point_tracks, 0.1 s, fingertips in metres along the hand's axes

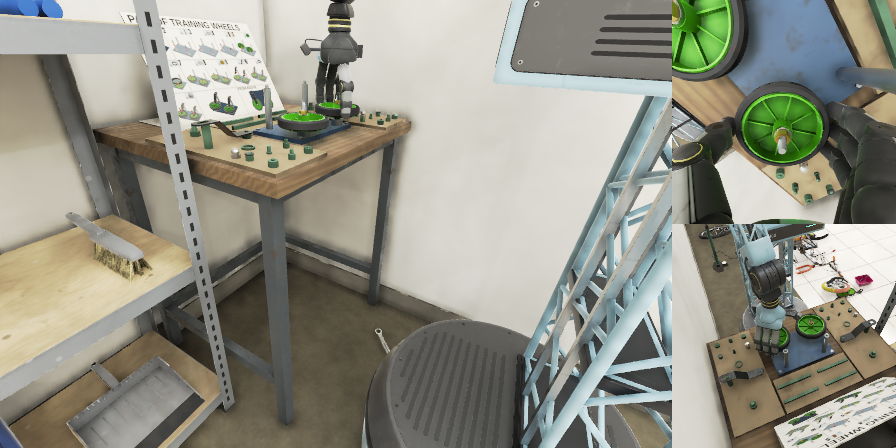R 3 -333 903, -3 87 48, -30 -47 83, 120, tips 0 -74 176, 30 63 179, 0 69 178, -30 63 178. Base. Camera 1012, 3 -87 -49
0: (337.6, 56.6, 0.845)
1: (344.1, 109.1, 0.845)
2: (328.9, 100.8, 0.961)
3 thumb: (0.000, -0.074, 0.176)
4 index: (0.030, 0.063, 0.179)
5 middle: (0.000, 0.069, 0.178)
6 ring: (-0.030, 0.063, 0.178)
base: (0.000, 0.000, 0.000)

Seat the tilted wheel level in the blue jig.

0: (337.7, 57.1, 0.845)
1: (343.3, 109.1, 0.851)
2: (329.7, 101.6, 0.955)
3 thumb: (0.000, -0.060, 0.178)
4 index: (0.030, 0.058, 0.179)
5 middle: (0.000, 0.058, 0.179)
6 ring: (-0.030, 0.053, 0.178)
